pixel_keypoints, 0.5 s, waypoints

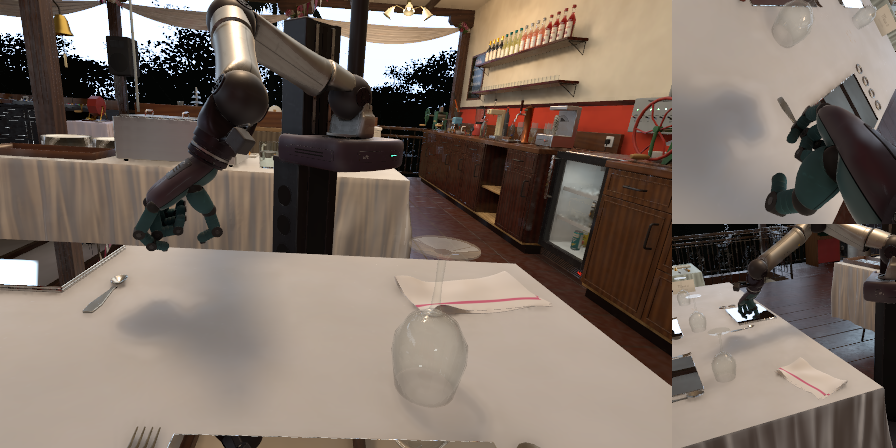R -228 37 581, 2 91 41, -90 19 -39, 25, tips 16 19 106, 16 74 108, 6 44 74, -10 40 66, -21 39 60. Camera 285, 6 -96 -27

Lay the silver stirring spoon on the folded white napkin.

R264437527287555487263555510t501508500i501492500m500500501r500500500l500500500
